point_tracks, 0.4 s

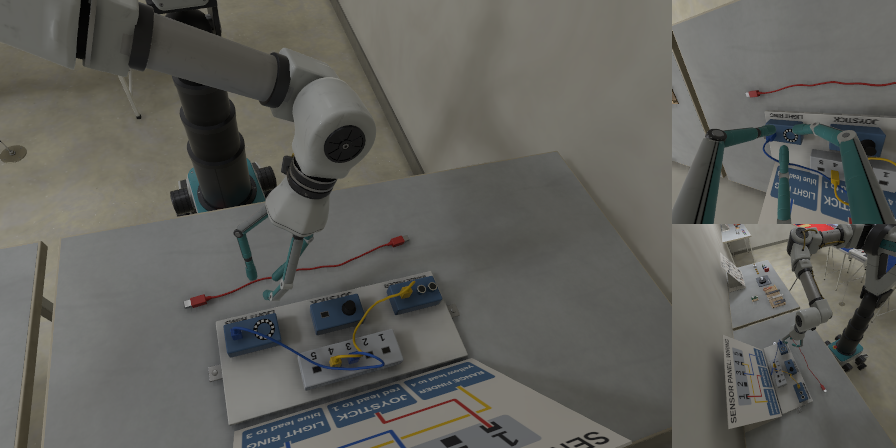R -111 89 620, -37 69 62, 90 43 7, 30, tips 0 -21 199, 18 11 200, -19 11 200. Camera 1503, 9 -53 -84
0: (287.8, 227.9, 0.545)
1: (250.7, 272.8, 0.618)
2: (279.5, 286.0, 0.622)
3: (0.000, -0.021, 0.199)
4: (0.018, 0.011, 0.200)
5: (-0.019, 0.011, 0.200)

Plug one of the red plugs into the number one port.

0: (272.7, 230.7, 0.577)
1: (224.6, 270.8, 0.633)
2: (253.3, 279.6, 0.655)
